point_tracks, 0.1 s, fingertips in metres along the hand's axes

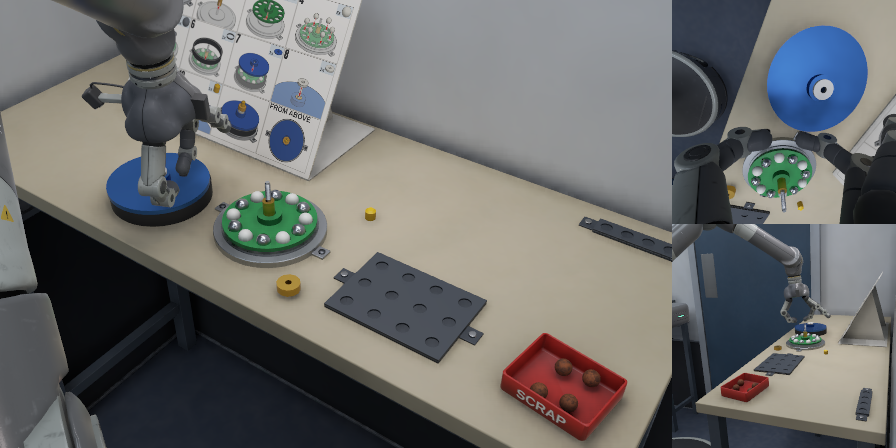R -224 -59 1102, 3 72 69, 21 -68 70, 28, tips 0 -27 158, 30 124 157, 0 24 161, -30 124 157. Camera 701, 0 -79 -61
0: (161.2, 111.3, 1.019)
1: (170.7, 192.1, 1.086)
2: (182.5, 170.4, 1.119)
3 thumb: (0.000, -0.027, 0.158)
4 index: (0.030, 0.124, 0.157)
5 middle: (0.000, 0.024, 0.161)
6 ring: (-0.030, 0.124, 0.157)

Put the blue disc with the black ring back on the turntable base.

0: (159.1, 106.2, 1.025)
1: (171.1, 187.6, 1.090)
2: (171.0, 166.5, 1.124)
